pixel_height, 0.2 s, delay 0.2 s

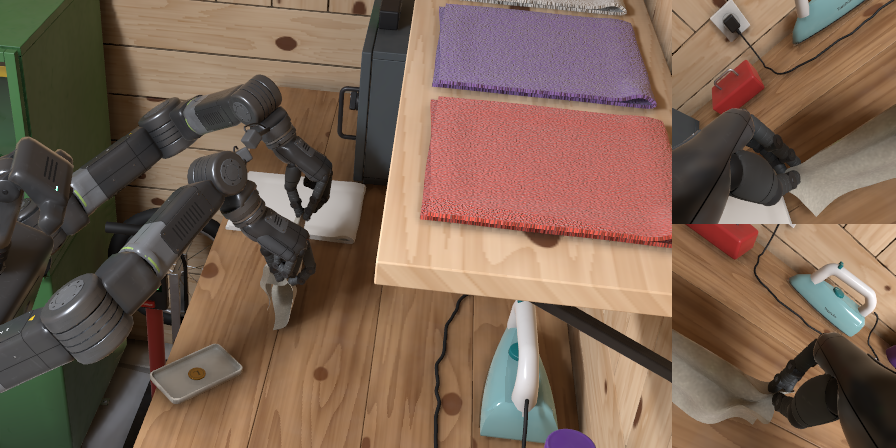R -34 995 1350, 1 100 7, 99 0 -13, 0, tips 13 39 123, 24 49 125, 6 60 123, -10 43 56, -22 42 51. L -2 995 1546, -1 100 -7, -98 0 18, 0, tips 17 -35 125, 25 -48 125, 6 -45 124, -10 -43 56, -22 -41 51. Camera 1103, 3 55 83, 100 -5 0

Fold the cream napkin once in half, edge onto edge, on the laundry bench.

R296293073500500500499t503509497i497491497m500499500r499499500l500500500 L316228072t499487496i496507497m500503498r500500500l500500500
